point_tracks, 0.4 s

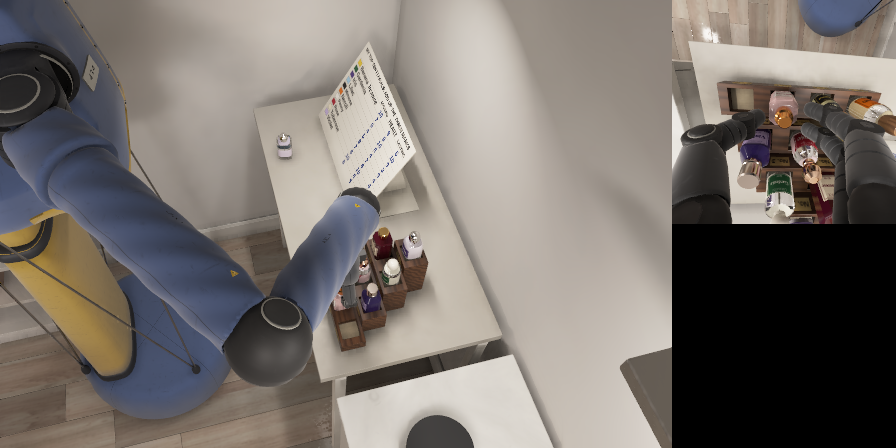R 14 150 1513, -3 51 86, -26 -83 49, 49, tips 0 -36 177, 15 35 178, -15 35 178. Base. Camera 1456, 1 -55 -83
0: (342.7, 262.2, 1.410)
1: (344.6, 297.8, 1.496)
2: (337.2, 272.5, 1.530)
3: (0.000, -0.036, 0.177)
4: (0.015, 0.035, 0.178)
5: (-0.015, 0.035, 0.178)
base: (0.000, 0.000, 0.000)

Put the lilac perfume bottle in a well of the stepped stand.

0: (342.9, 254.2, 1.379)
1: (344.7, 291.1, 1.465)
2: (337.1, 265.5, 1.499)
